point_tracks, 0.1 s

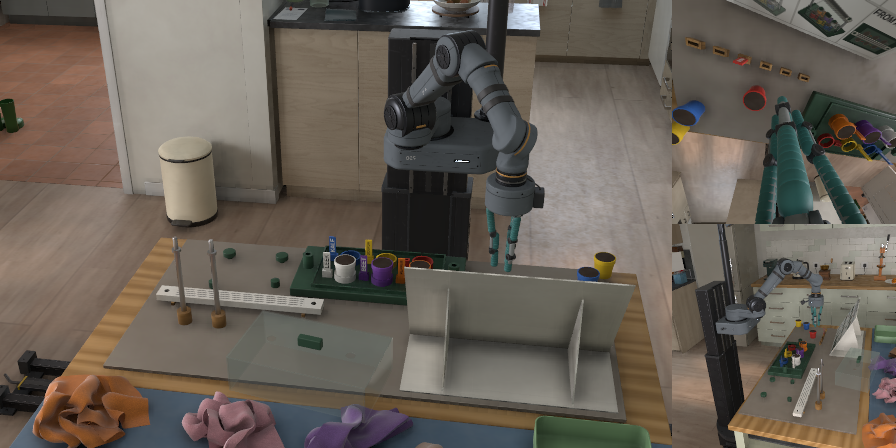R 368 81 1913, 2 87 49, -65 39 -66, 24. Base. Camera 1141, -2 -88 -48
0: (506.9, 212.2, 1.854)
1: (507.9, 256.0, 1.928)
2: (497.4, 264.2, 1.899)
base: (0.000, 0.000, 0.000)

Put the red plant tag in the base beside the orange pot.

0: (529.6, 218.5, 1.832)
1: (530.0, 262.9, 1.904)
2: (519.8, 271.3, 1.875)
